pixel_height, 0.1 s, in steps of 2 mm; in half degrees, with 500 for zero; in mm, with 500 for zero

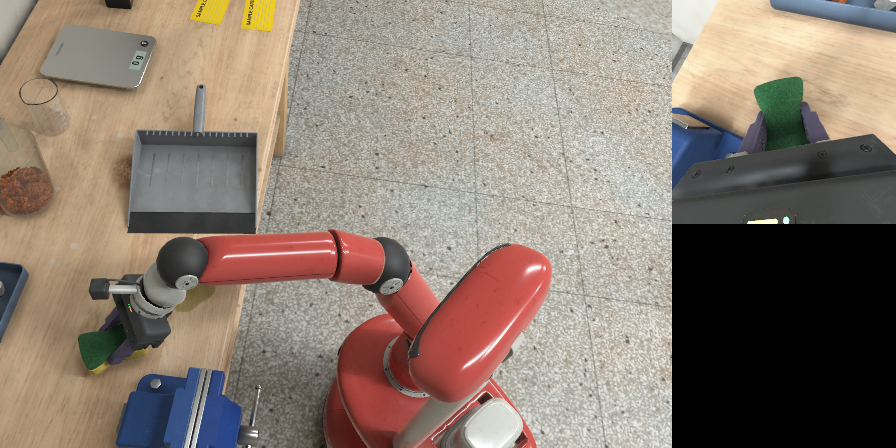R -275 941 329, -57 77 -30, -46 0 89, 44. Camera 1857, 9 85 52, 99 -10 0

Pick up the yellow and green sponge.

R135327467500512500497
